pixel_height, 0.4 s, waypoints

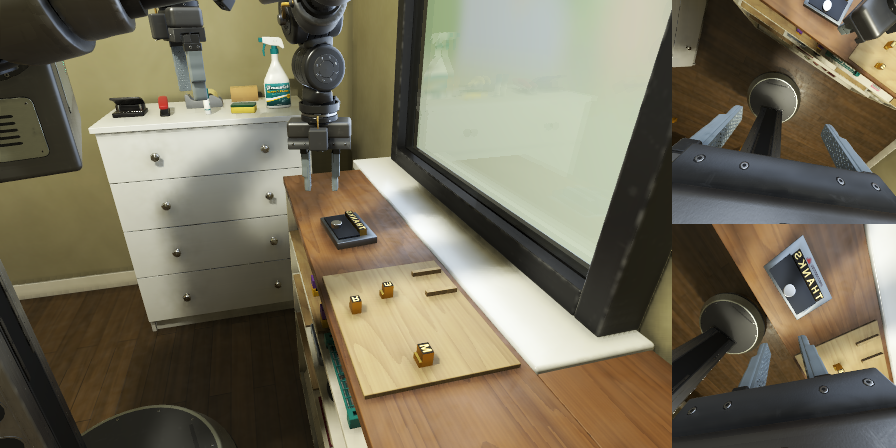R -32 278 719, 0 100 1, 100 0 -4, 40. L -248 101 721, 0 100 0, 50 0 -87, 110. Camera 424, -1 45 89, 100 2 0

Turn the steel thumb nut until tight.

R320183147499500501500 L191087323
